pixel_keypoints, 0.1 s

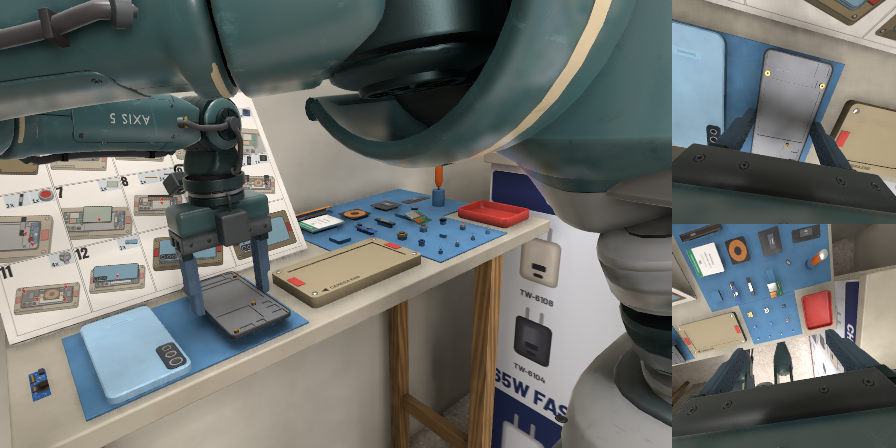R 195 -221 733, 6 95 31, 80 -24 55, 110. L -132 86 546, 6 95 31, 79 -23 56, 77. Base. Camera 271, -6 -95 -31

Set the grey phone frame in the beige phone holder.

R615188500 L384454501428577491366606512
